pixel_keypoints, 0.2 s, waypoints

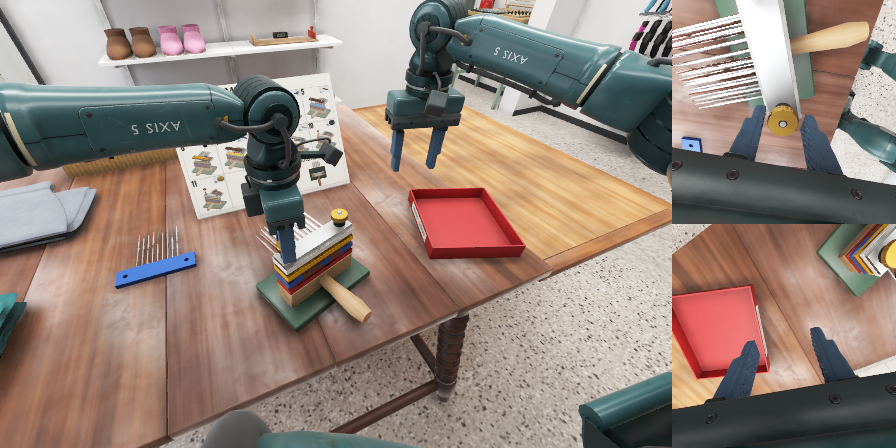R 140 -112 546, 0 76 65, -99 9 -10, 55. L -78 32 470, 0 76 65, 32 62 -72, 39. Base. Camera 489, 0 -76 -65

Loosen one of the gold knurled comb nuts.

R589303500596404501556408500 L439432500436546507461514494 B500500500
